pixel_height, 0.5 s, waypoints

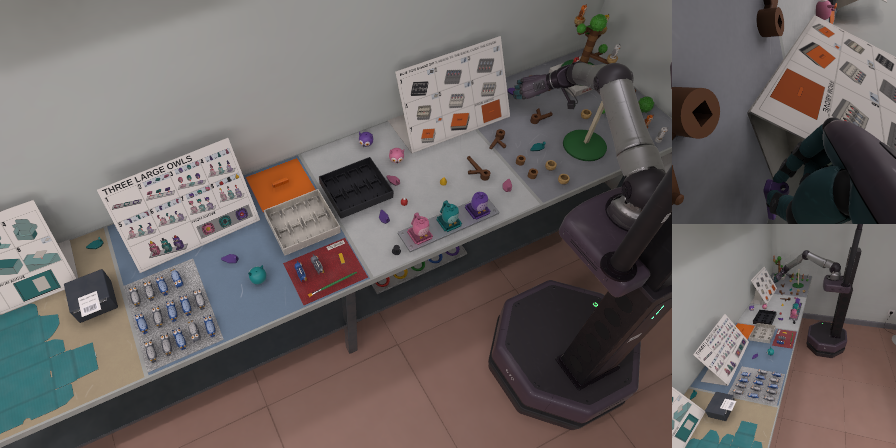R 621 1474 1639, -28 71 65, -92 0 -40, 0, tips 15 35 124, 17 56 125, 6 44 67, -10 41 59, -21 40 54. Base. Camera 1526, -4 81 58, 100 5 0

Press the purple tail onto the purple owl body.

R518092059500500500500t500507498i500494498m500501499r500500500l500500499 B500500500
